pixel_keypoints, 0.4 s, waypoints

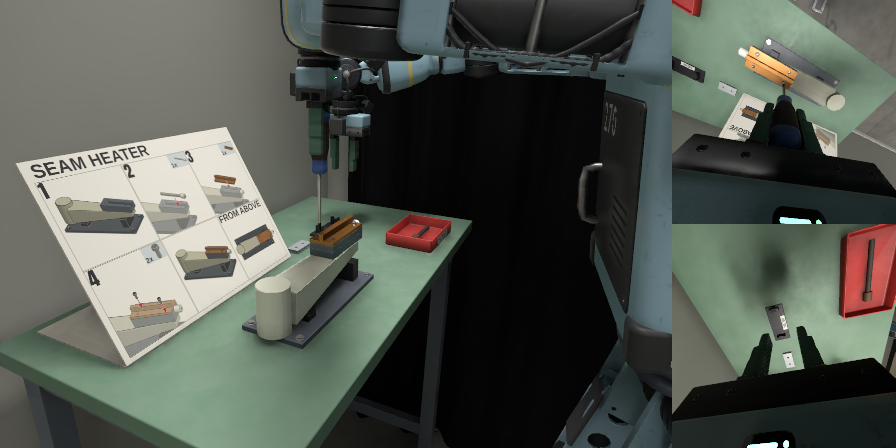R 19 -142 1099, -1 95 32, 88 16 -44, 36. L -27 -128 747, -3 94 33, -22 32 -92, 29. Base. Camera 1239, 1 -94 -33

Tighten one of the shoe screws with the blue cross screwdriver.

R508336500497410500517414500 L483267499487383519479381478 B500500500
